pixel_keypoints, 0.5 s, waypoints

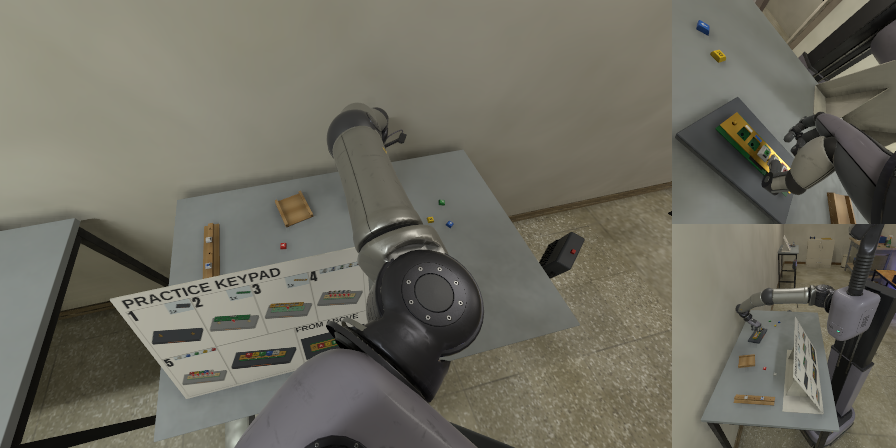R 117 -98 789, 0 51 86, 1 86 -51, 18, tips 14 18 90, 14 61 91, 6 36 60, -8 34 53. Base. Head -50 60. Camera 678, 0 -51 -86

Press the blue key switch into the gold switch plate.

R473442410480476419474488426t500501500i500499500m500500502r500500501 B500500500
